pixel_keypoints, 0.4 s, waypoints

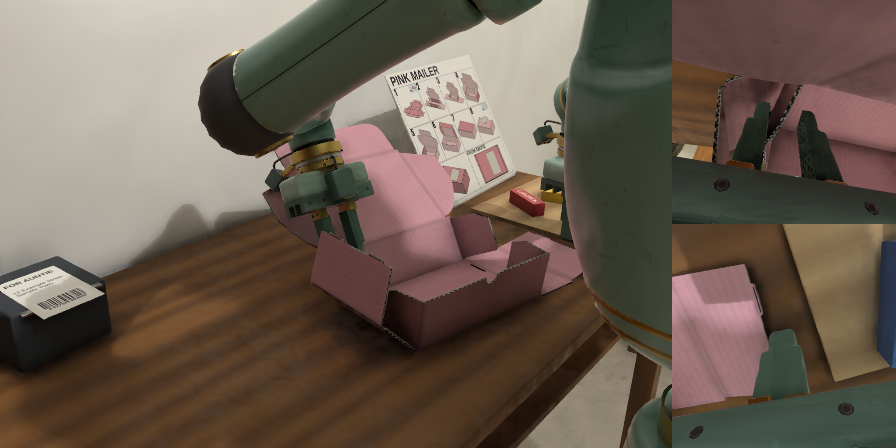R 363 10 1099, 1 92 38, 80 -23 56, 0. L 16 47 915, 29 96 -2, 80 -22 56, 26. Base. Camera 463, 0 -92 -38

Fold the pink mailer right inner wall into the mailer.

R740399501 L485421499519548494503557506 B500500500
